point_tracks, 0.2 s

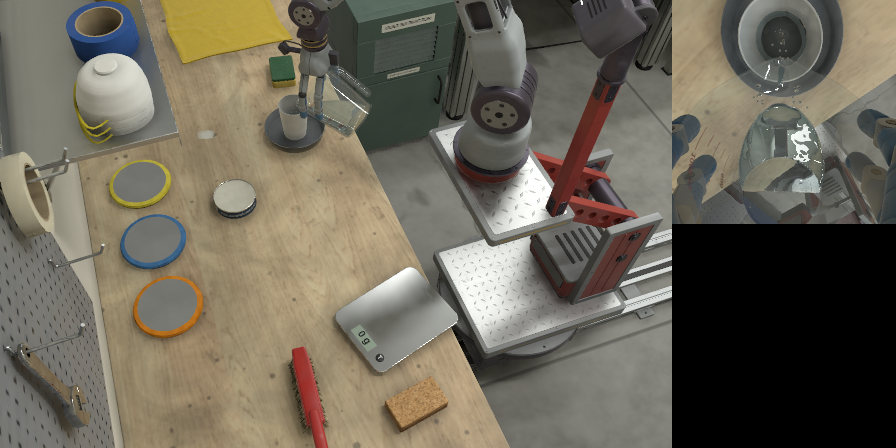R -36 -311 1647, 7 60 80, 32 -77 55, 117, tips 18 -70 146, 18 63 148, -18 58 148, -18 -65 149. Camera 1318, 0 -58 -81
0: (315.0, 53.6, 1.551)
1: (310.2, 113.0, 1.609)
2: (329.1, 74.6, 1.685)
3: (0.018, -0.070, 0.146)
4: (0.018, 0.063, 0.148)
5: (-0.018, 0.058, 0.148)
6: (-0.018, -0.065, 0.149)

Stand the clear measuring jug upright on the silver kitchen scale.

0: (318.9, 54.3, 1.548)
1: (312.4, 111.0, 1.613)
2: (329.1, 76.7, 1.679)
3: (0.018, -0.045, 0.151)
4: (0.018, 0.024, 0.152)
5: (-0.018, 0.010, 0.144)
6: (-0.018, -0.033, 0.152)
